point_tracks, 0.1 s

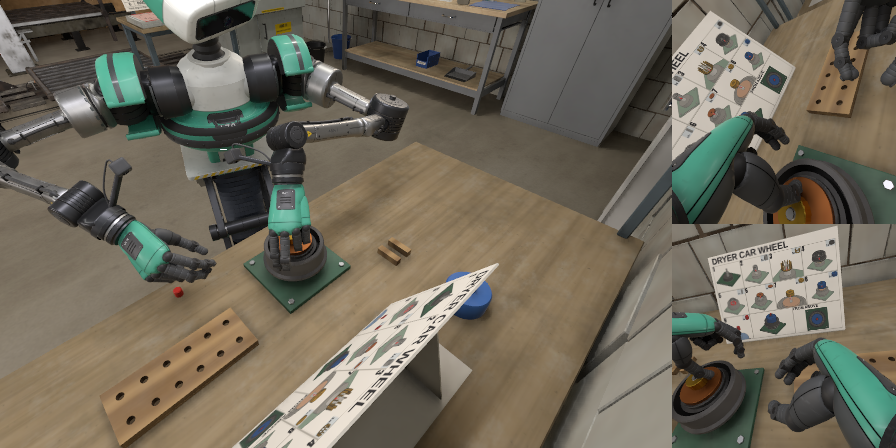R -251 65 633, 65 25 72, 48 59 -64, 28, tips 15 25 125, 23 68 126, 6 68 126, -10 41 66, -21 39 60. L -103 53 675, 0 74 68, -4 -67 74, 51, tips 17 -20 123, 24 -86 126, 6 -86 125, -10 -40 66, -21 -39 60. Base. Camera 1471, 0 -74 -68
0: (134.5, 244.4, 0.547)
1: (199.9, 249.0, 0.649)
2: (205.7, 265.7, 0.618)
3: (0.015, 0.025, 0.125)
4: (0.023, 0.068, 0.126)
5: (0.006, 0.068, 0.126)
6: (-0.010, 0.041, 0.066)
7: (-0.021, 0.039, 0.060)
10: (276.9, 203.0, 0.594)
11: (285.2, 236.7, 0.701)
12: (282.6, 262.5, 0.649)
13: (0.017, -0.020, 0.123)
14: (0.024, -0.086, 0.126)
15: (0.006, -0.086, 0.125)
16: (-0.010, -0.040, 0.066)
17: (-0.021, -0.039, 0.060)
base: (0.000, 0.000, 0.000)

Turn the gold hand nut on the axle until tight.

0: (135.0, 243.9, 0.548)
1: (200.2, 248.6, 0.650)
2: (206.0, 265.3, 0.619)
10: (279.3, 198.6, 0.609)
11: (285.4, 230.1, 0.721)
12: (286.5, 259.5, 0.659)
13: (0.021, -0.005, 0.124)
15: (0.006, -0.087, 0.125)
16: (-0.010, -0.041, 0.065)
